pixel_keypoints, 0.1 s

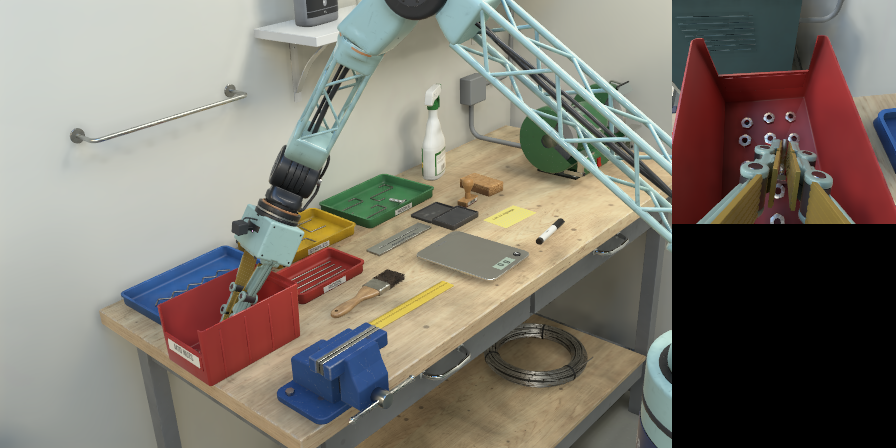R -214 205 1577, -40 91 12, -49 -33 81, 8. Base. Camera 873, -7 -91 -42

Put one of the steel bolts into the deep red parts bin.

R416573500397661496389645505 B500500500
